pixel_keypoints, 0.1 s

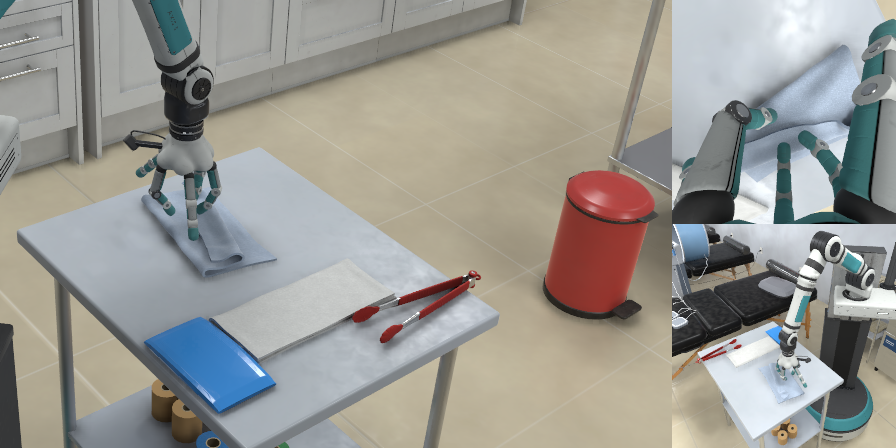R -275 -35 2036, -9 83 55, 85 -23 48, 38, tips 0 -27 146, 113 -37 129, 16 22 146, -16 22 146, -113 -37 129. Camera 1179, 9 -83 -55

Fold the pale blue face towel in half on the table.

R350388502333478501365467502t500500500i500500500m500500500r499500500l500500500
